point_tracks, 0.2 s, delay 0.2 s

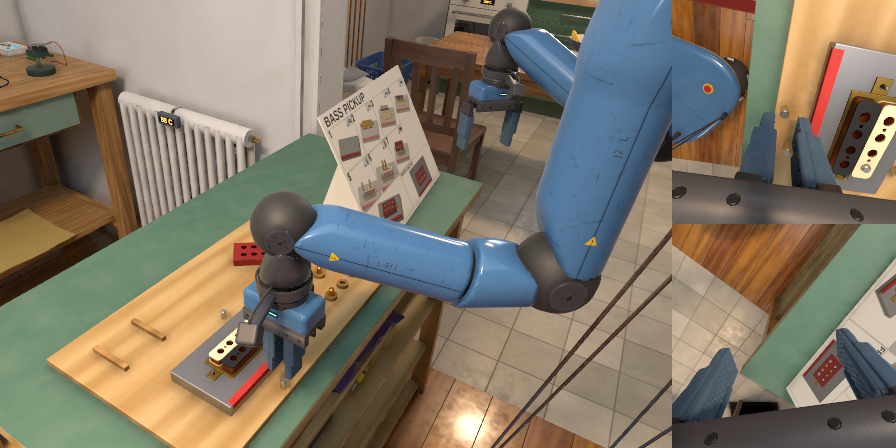R 311 -174 1060, -5 84 54, -95 12 -28, 94. L -70 188 688, -5 84 54, -86 -32 41, 19. Base. Camera 598, 5 -84 -54
0: (496.4, 83.1, 0.995)
1: (506.7, 137.7, 1.076)
2: (459.5, 141.8, 1.043)
10: (283.2, 293.4, 0.623)
11: (271.9, 354.7, 0.696)
12: (295.3, 367.0, 0.680)
base: (0.000, 0.000, 0.000)

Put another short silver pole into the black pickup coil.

0: (496.2, 83.1, 0.995)
1: (506.6, 137.7, 1.076)
2: (459.3, 141.8, 1.044)
10: (283.5, 298.8, 0.626)
11: (272.2, 359.4, 0.699)
12: (295.5, 371.8, 0.683)
